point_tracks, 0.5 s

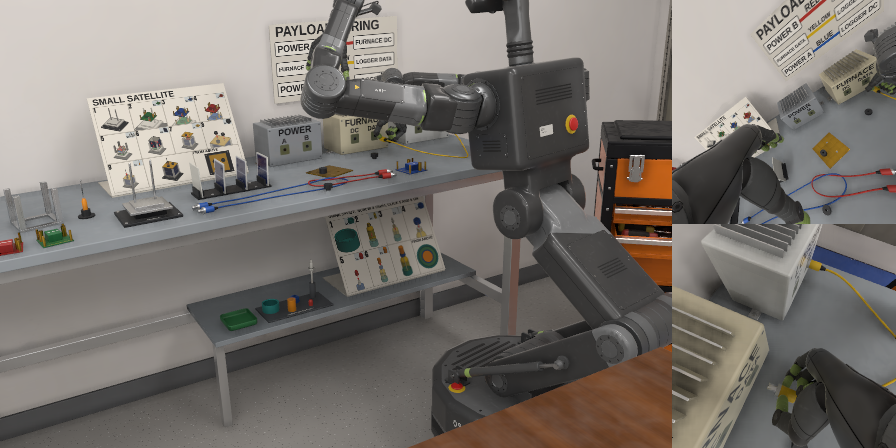R 153 -280 2290, -54 77 35, 79 30 54, 4, tips 17 33 107, 18 58 109, 6 45 62, -10 44 55, -22 42 51. L -7 -411 1862, 5 94 33, 59 24 -77, 96, tips 15 12 123, 21 -106 124, 4 -106 125, -13 -107 122, -28 -104 102. Base. Camera 1341, -4 -94 -33
0: (400.6, 111.0, 2.248)
1: (377.6, 138.9, 2.284)
2: (382.9, 141.5, 2.297)
3: (0.017, 0.033, 0.107)
4: (0.018, 0.058, 0.109)
5: (0.006, 0.045, 0.062)
6: (-0.010, 0.044, 0.055)
7: (-0.022, 0.042, 0.051)
10: (330.3, 28.1, 1.822)
11: (345.2, 75.0, 1.817)
12: (320.3, 72.0, 1.906)
13: (0.015, 0.012, 0.123)
14: (0.021, -0.106, 0.124)
15: (0.004, -0.106, 0.125)
16: (-0.013, -0.107, 0.122)
17: (-0.028, -0.104, 0.102)
base: (0.000, 0.000, 0.000)

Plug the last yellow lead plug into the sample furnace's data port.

0: (397.1, 109.5, 2.271)
1: (375.1, 137.5, 2.309)
2: (379.6, 139.7, 2.319)
3: (0.018, 0.039, 0.103)
4: (0.020, 0.048, 0.103)
6: (-0.010, 0.043, 0.056)
7: (-0.021, 0.041, 0.051)
10: (330.2, 28.2, 1.822)
11: (345.1, 75.1, 1.817)
12: (320.2, 72.1, 1.906)
